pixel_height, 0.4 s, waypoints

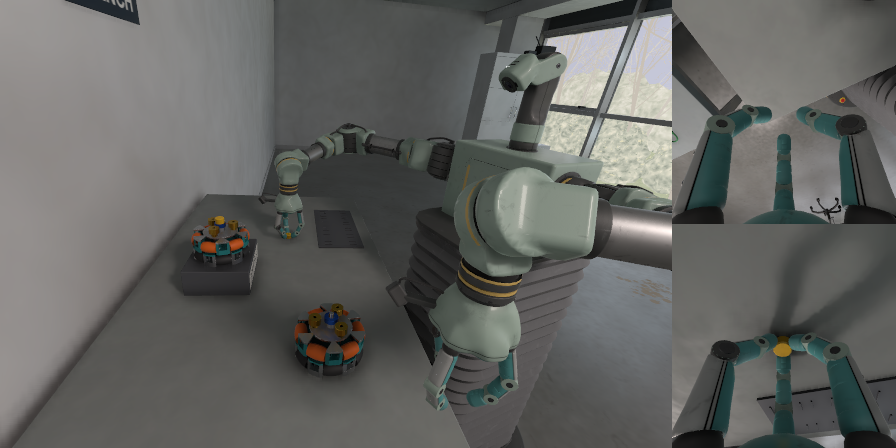R -132 496 1006, 0 100 0, 62 0 79, 16, tips 0 -17 146, 13 8 146, -14 8 146. L 172 343 285, 0 100 0, -15 0 99, 34, tips 0 25 146, 21 -12 146, -22 -13 146. Base. Camera 513, 3 41 91, 100 -7 0

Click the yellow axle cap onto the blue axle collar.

R291236038500495500485t500511495i485492491m515492492 L452386170500500500501t500500500i500500500m500500500 B500500500
